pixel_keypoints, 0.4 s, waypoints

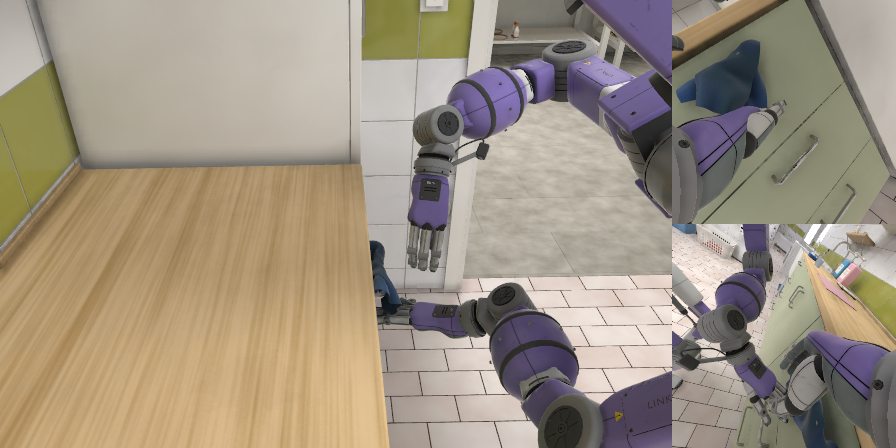R 169 53 1003, 1 84 54, -24 53 -82, 48, tips 15 15 125, 21 78 125, 4 78 126, -13 79 121. L 149 229 1088, -30 73 62, 88 46 -12, 28, tips 55 -104 75, 26 -141 100, 5 -152 103, -19 -143 97. Camera 1418, -2 -84 -54

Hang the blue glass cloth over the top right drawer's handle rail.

R598385472594466472590494475t500500500i500499501m500500500r500500500 L599616500587686499562666500t500500500i500498497m498494493r501494493
